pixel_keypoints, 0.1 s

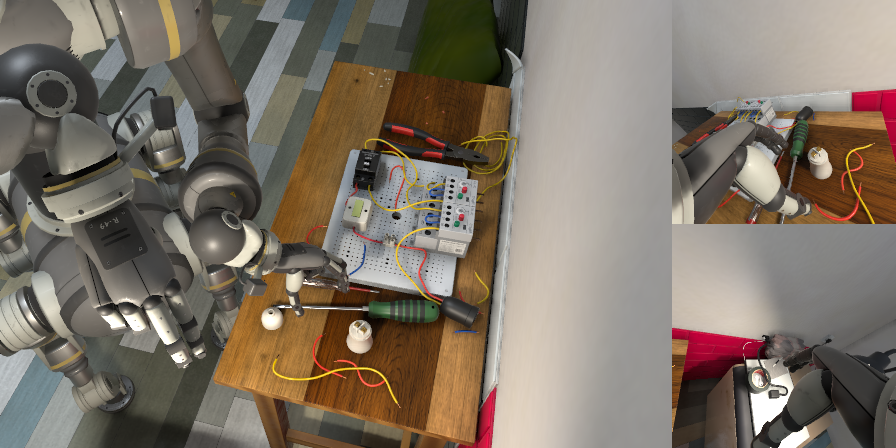R -148 74 515, 0 59 81, 52 69 -50, 81, tips 13 -11 103, 20 89 104, 5 90 105, -8 34 56, -18 33 50. L -23 111 888, 27 77 58, -84 48 -25, 64, tips 13 -1 105, 20 -77 106, 5 -77 105, -9 -34 54, -18 -33 49. Camera 1445, 0 -59 -81

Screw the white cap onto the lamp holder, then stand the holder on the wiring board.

R294507501t500500500i500500500m500500500r500500500l501499501 L453517487442615505497591490t500500500i500500500m500500500r500500502l500500500
